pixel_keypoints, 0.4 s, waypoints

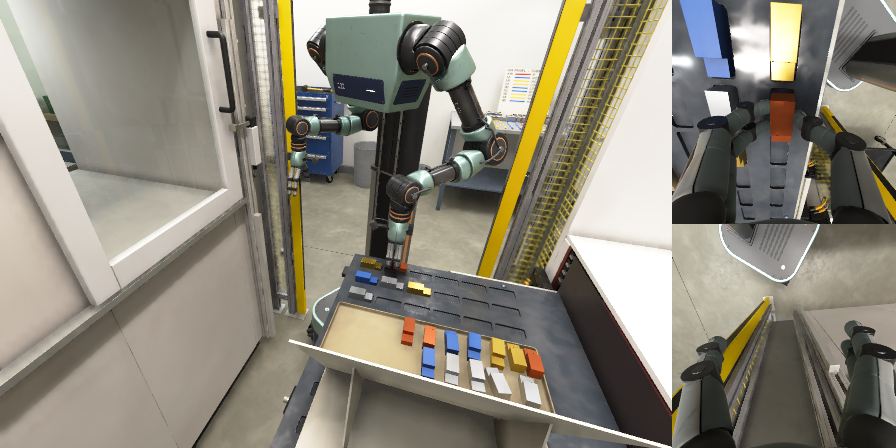R -146 -157 1256, -2 86 51, -33 47 -82, 126, tips 0 -75 146, 12 74 147, -12 74 147. L 177 111 945, -1 86 51, 29 -48 83, 19, tips 0 16 144, 12 -20 146, -12 -20 146. Base. Camera 620, 2 -86 -51

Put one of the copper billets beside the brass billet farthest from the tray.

R462398500t500500500i500500500m500500500 L561504501556550495556557507t500478489i500519493m500520492 B500500500
